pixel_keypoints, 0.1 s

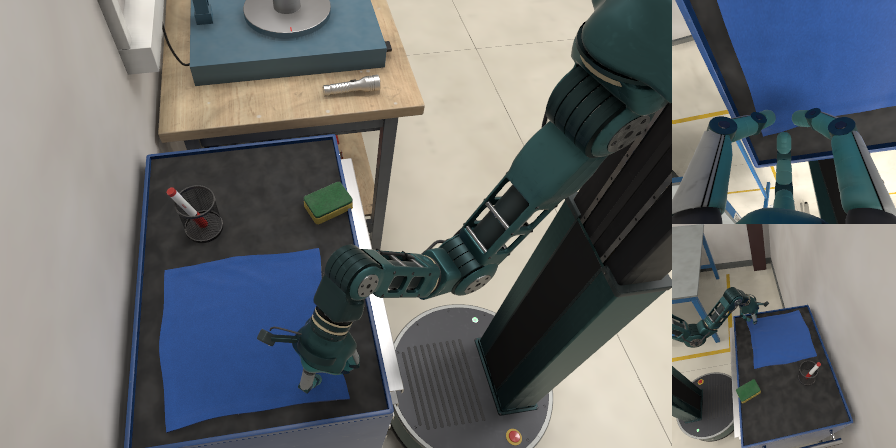R -22 251 892, -3 58 82, 55 -67 50, 24, tips 0 -21 152, 17 10 152, -17 10 152. Camera 927, 0 -57 -82

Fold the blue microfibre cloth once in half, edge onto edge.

R493696502486750502502715503t500499500i502501500m498501500
